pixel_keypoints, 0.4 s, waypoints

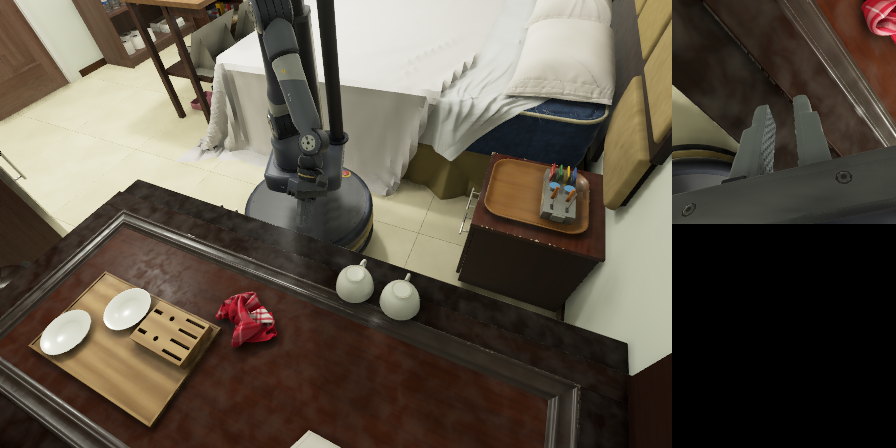R -94 -13 1026, -15 94 32, -72 11 -69, 18. Base. Camera 996, -8 -65 -75

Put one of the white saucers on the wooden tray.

R426462469421520468409520467 B500500500
